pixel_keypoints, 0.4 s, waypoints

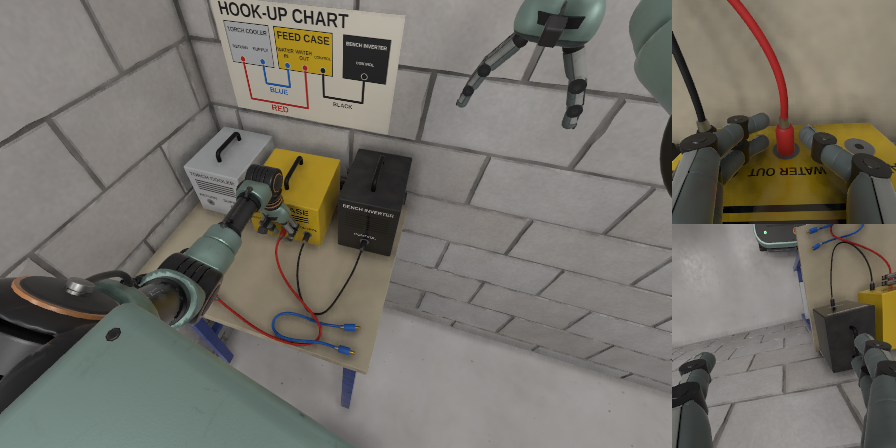R 268 -176 451, 0 65 76, -88 -36 31, 126, tips 0 -75 146, 12 74 147, -12 74 147. L -165 26 922, 3 57 82, -93 -28 23, 27, tips 0 23 145, 12 -22 147, -12 -22 147. Base. Camera 1603, 0 -64 -77

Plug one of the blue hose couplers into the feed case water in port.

R723180501 L435473446436505455452515449t500500500i500500500m500500500 B500500500
